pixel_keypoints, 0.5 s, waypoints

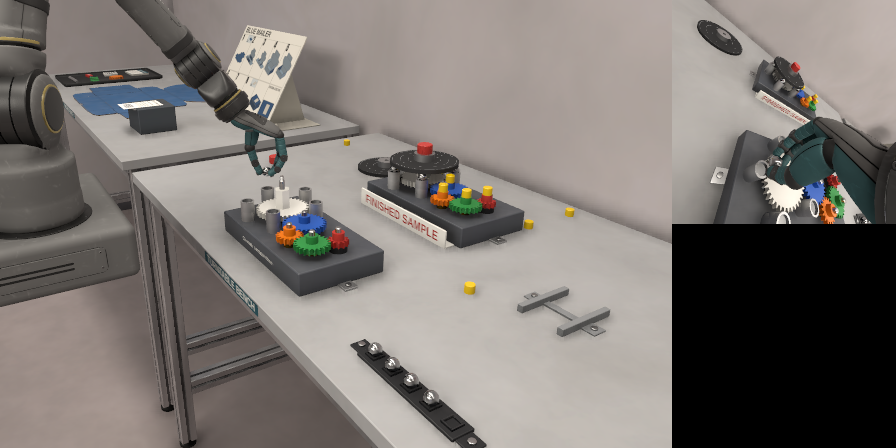R -127 -101 1101, 0 92 39, 100 -2 5, 11, tips 13 26 105, 19 51 106, 4 48 105. Base. Camera 457, 0 -92 -40

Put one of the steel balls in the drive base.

R427332507424428507436427507t502510497i499491497m500498499 B500500500
